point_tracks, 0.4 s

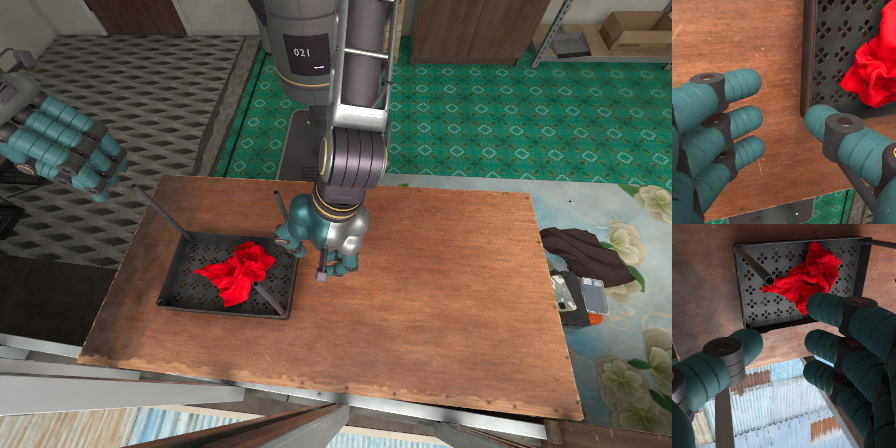R -463 -87 584, 37 51 78, 92 -9 -38, 40, tips 0 -35 232, 37 32 235, 0 33 235, -37 33 235. L -49 66 720, -20 44 87, -97 -19 -13, 40, tips 0 35 232, 37 -33 234, 0 -33 235, -37 -33 234. Camera 803, -5 -48 -88
0: (18.4, 129.8, 0.491)
1: (82.3, 179.3, 0.595)
2: (101.9, 174.7, 0.573)
3: (0.000, -0.035, 0.232)
4: (0.037, 0.032, 0.235)
5: (0.000, 0.033, 0.235)
6: (-0.037, 0.033, 0.235)
10: (322.8, 229.4, 0.615)
11: (301.5, 249.0, 0.716)
12: (326.5, 253.4, 0.724)
13: (0.000, 0.035, 0.232)
14: (0.037, -0.033, 0.234)
15: (0.000, -0.033, 0.235)
16: (-0.037, -0.033, 0.234)

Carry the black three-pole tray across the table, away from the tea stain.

0: (19.1, 127.7, 0.490)
1: (82.9, 177.8, 0.595)
2: (102.6, 173.1, 0.572)
4: (0.037, 0.032, 0.234)
5: (0.000, 0.032, 0.235)
6: (-0.037, 0.033, 0.234)
10: (323.4, 228.4, 0.615)
11: (301.9, 248.1, 0.716)
12: (327.2, 252.6, 0.724)
13: (0.000, 0.035, 0.231)
14: (0.037, -0.033, 0.235)
16: (-0.037, -0.033, 0.235)
